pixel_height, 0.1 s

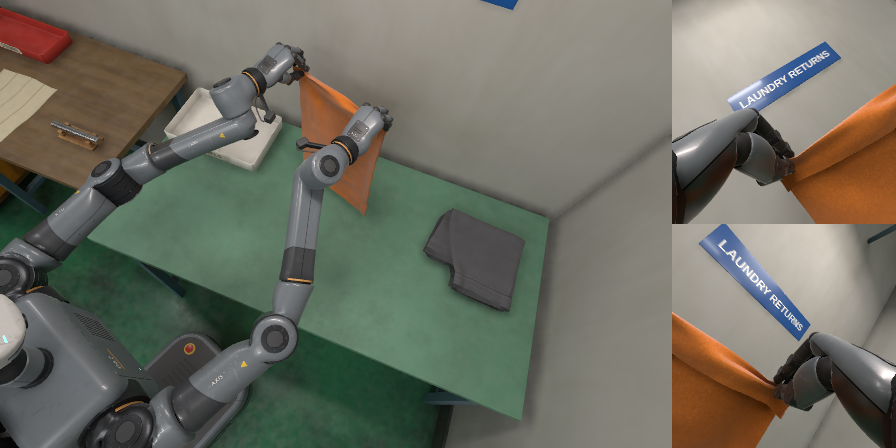R 146 668 601, 50 64 58, 42 -77 48, 0, tips 15 36 124, 24 52 125, 6 52 126, -13 47 121. L -37 672 765, 50 65 58, -42 76 -49, 0, tips 17 -37 124, 24 -53 126, 6 -52 125, -13 -48 121. Base. Camera 1162, 7 90 44, 100 -8 0

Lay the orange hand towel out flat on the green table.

R376121489500500500500t506529487i498479490m500488494r500500500 L302069485500500501500t503470487i498521491m500507495r500499500 B532500501
